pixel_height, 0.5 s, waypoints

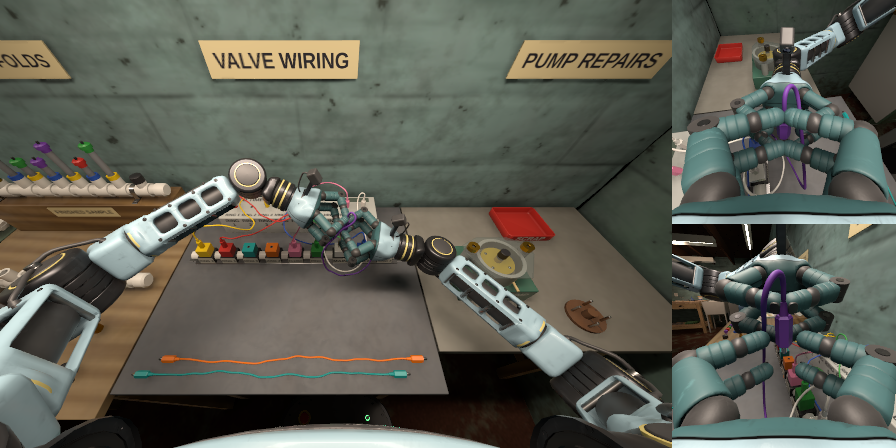R 4 387 320, -97 -14 21, 21 0 98, 23, tips 19 -20 109, 19 19 109, -19 19 109, -19 -19 109. L 28 366 315, 89 43 -16, -18 0 -98, 0, tips 19 7 107, 19 -7 107, -19 -4 107, -19 5 107. Base. Head 0 49. Camera 591, 0 75 66, 100 0 0

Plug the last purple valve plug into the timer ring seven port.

R337229203500500499490t500505500i500495500m500495500r500505500 L348225225t500489491i500516485m500516484r500483485 B500500500
